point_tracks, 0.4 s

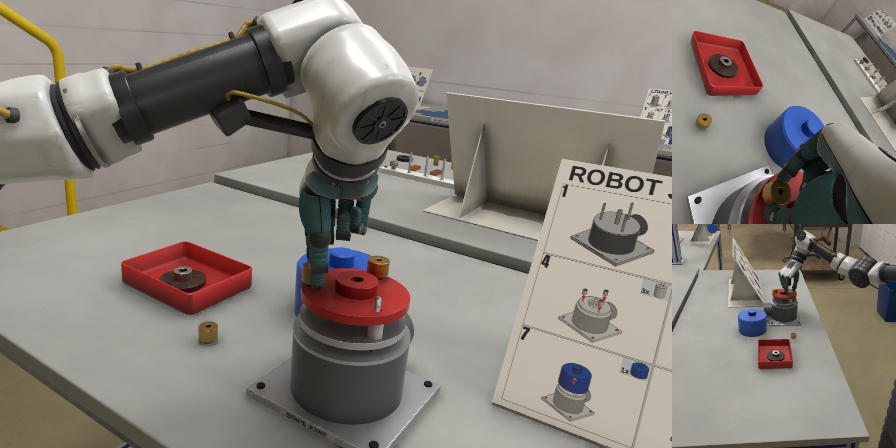R -22 46 571, -8 94 33, -9 -33 94, 11, tips 14 28 125, 15 63 125, 7 44 66, -10 40 59, -21 40 53. Base. Camera 387, 8 -94 -33
0: (322.8, 155.4, 0.532)
1: (315.4, 273.0, 0.556)
2: (313.8, 261.1, 0.585)
3: (0.014, 0.028, 0.125)
4: (0.015, 0.063, 0.125)
5: (0.007, 0.044, 0.066)
6: (-0.010, 0.040, 0.059)
7: (-0.021, 0.040, 0.053)
base: (0.000, 0.000, 0.000)

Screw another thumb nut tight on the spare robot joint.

0: (321.4, 155.2, 0.530)
1: (310.4, 270.5, 0.560)
2: (316.2, 263.5, 0.578)
3: (0.016, 0.036, 0.122)
4: (0.016, 0.057, 0.123)
5: (0.007, 0.044, 0.065)
6: (-0.010, 0.043, 0.058)
7: (-0.021, 0.041, 0.052)
